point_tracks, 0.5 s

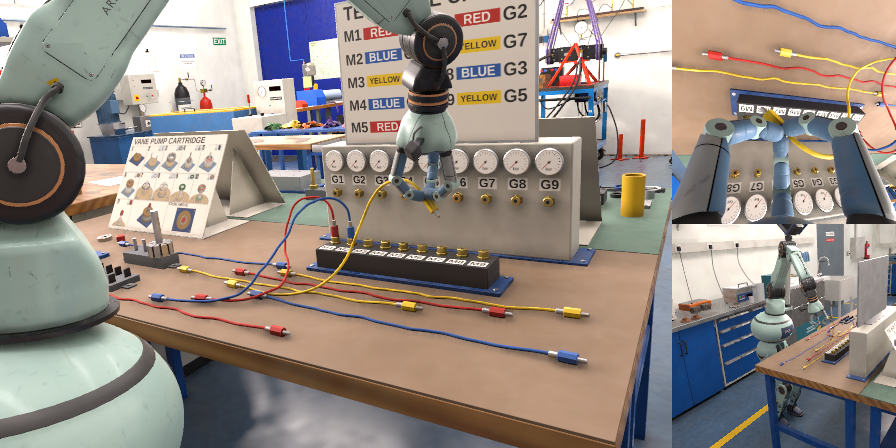R 146 -43 887, 5 88 48, -63 -34 70, 3, tips 0 -10 129, 10 1 134, -9 1 134. Base. Camera 1179, -9 -96 -25
0: (426.3, 126.2, 0.830)
1: (429.3, 199.1, 0.879)
2: (418.9, 194.7, 0.895)
3: (0.000, -0.010, 0.129)
4: (0.010, 0.001, 0.134)
5: (-0.009, 0.001, 0.134)
base: (0.000, 0.000, 0.000)

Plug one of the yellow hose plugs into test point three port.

0: (408.2, 132.7, 0.881)
1: (398.8, 191.9, 0.959)
2: (392.7, 185.1, 0.970)
3: (0.000, -0.008, 0.128)
4: (-0.003, -0.002, 0.125)
5: (0.004, -0.003, 0.125)
